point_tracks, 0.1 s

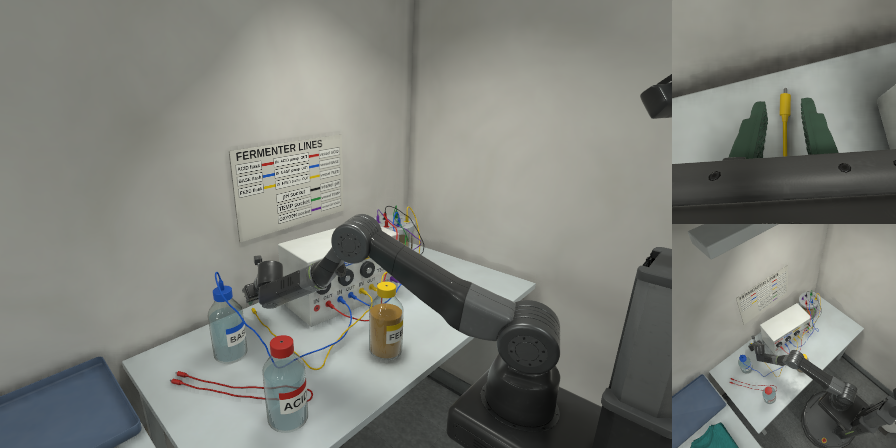R -278 260 1404, -36 48 80, 84 -20 50, 30. Base. Camera 1537, -3 -94 -33
0: (262.2, 285.9, 1.308)
1: (247.9, 300.3, 1.391)
2: (261.5, 296.1, 1.416)
base: (0.000, 0.000, 0.000)

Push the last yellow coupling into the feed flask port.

0: (261.9, 290.0, 1.320)
1: (247.8, 303.8, 1.404)
2: (261.2, 299.5, 1.429)
